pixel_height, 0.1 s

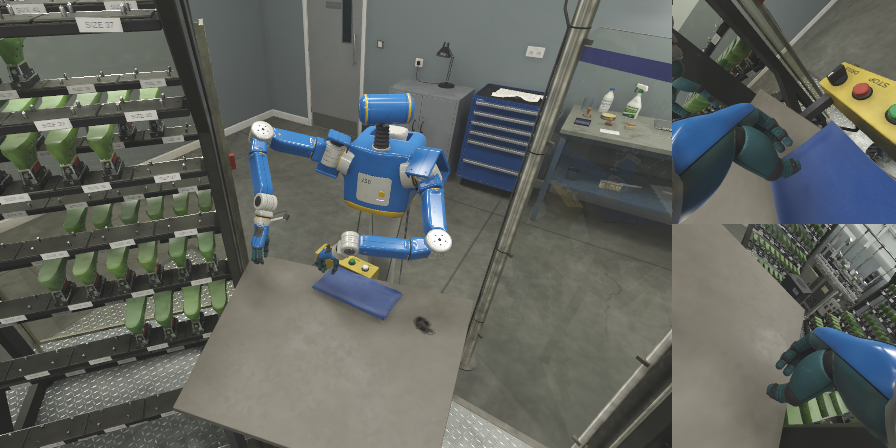R -295 986 1111, 0 100 0, -30 0 -95, 25, tips 16 27 124, 21 67 126, 4 67 125. L -33 1058 1116, 0 100 0, 86 0 -50, 22, tips 15 -28 125, 21 -65 126, 4 -66 125. Base. Camera 1116, 0 59 81, 100 0 0

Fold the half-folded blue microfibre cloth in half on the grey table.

R262257130t500500500i500501500 L328269057500501500499t500501500i500500500m500499500 B500500500
